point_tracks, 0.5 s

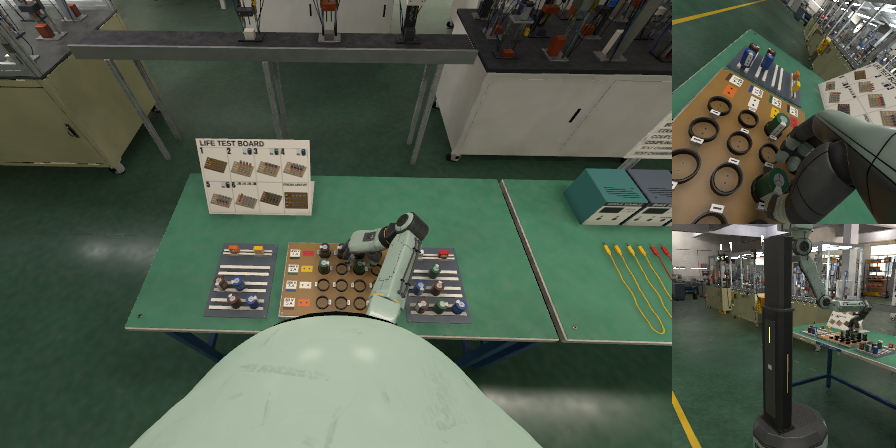R 82 128 1000, 1 57 82, -95 -25 18, 45, tips 19 24 148, 31 88 150, 8 88 150, -14 48 79. Base. Head 0 55. Camera 978, 0 -57 -82
0: (361.8, 242.5, 0.902)
1: (368.7, 263.5, 0.994)
2: (350.2, 258.3, 1.006)
3: (0.019, 0.024, 0.148)
4: (0.031, 0.088, 0.150)
5: (0.008, 0.088, 0.150)
6: (-0.014, 0.048, 0.079)
base: (0.000, 0.000, 0.000)
head: (0.000, 0.960)

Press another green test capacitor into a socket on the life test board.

0: (384.8, 247.1, 0.860)
1: (389.5, 269.8, 0.950)
2: (370.6, 262.2, 0.966)
6: (-0.014, 0.049, 0.079)
